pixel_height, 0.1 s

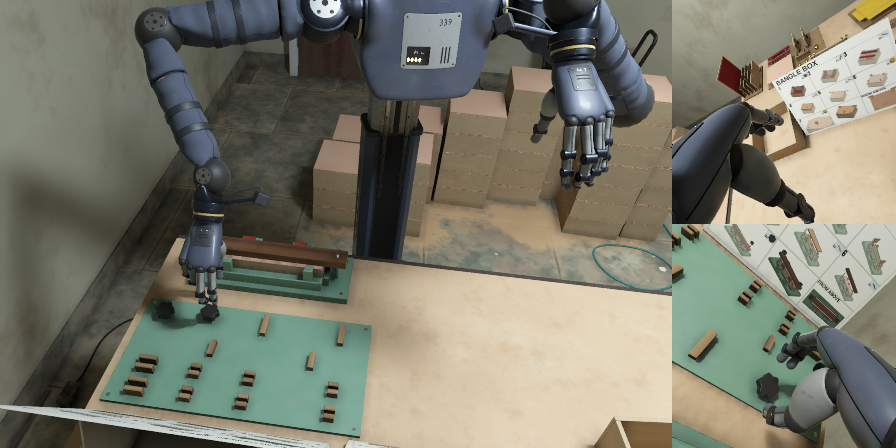R -219 819 761, -1 100 -1, -11 -1 -99, 53, tips 15 13 124, 24 81 125, 6 81 126, -10 40 66, -21 39 59. L 338 439 683, 0 100 0, -14 0 99, 96, tips 15 12 123, 21 -106 124, 4 -106 125, -13 -107 122, -28 -104 102. Base. Camera 902, 2 65 76, 100 -3 0

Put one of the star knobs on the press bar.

R209295065500499500499t500500500i500500500m500500500r500501500l500500500 L552156463 B500500500
